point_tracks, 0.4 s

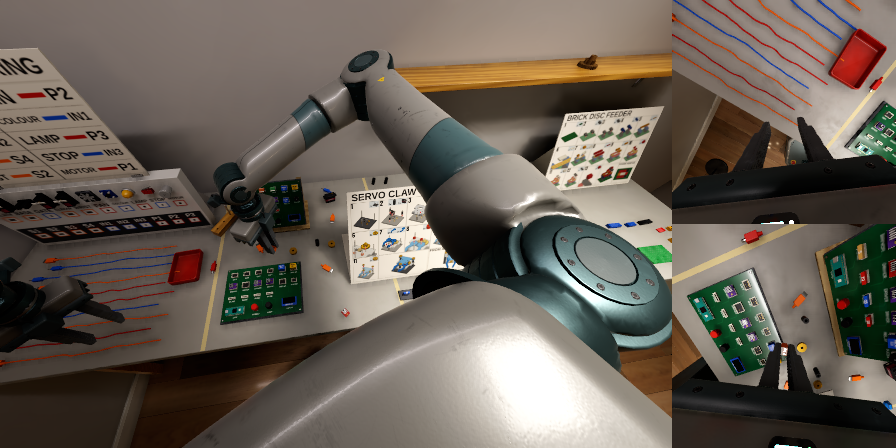R -193 69 675, 7 59 81, 34 -77 53, 12. L -543 242 523, -1 58 81, 66 -60 44, 50. Base. Head -33 54. Camera 693, 0 -59 -81
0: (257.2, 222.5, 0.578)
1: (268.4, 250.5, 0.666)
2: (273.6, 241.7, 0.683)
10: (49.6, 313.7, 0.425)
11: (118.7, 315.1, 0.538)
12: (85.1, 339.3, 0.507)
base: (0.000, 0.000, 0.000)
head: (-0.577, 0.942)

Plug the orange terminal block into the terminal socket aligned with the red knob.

0: (232.4, 244.8, 0.580)
1: (251.6, 267.2, 0.672)
2: (252.2, 261.2, 0.684)
10: (49.6, 313.7, 0.426)
11: (118.7, 315.1, 0.538)
12: (85.0, 339.4, 0.507)
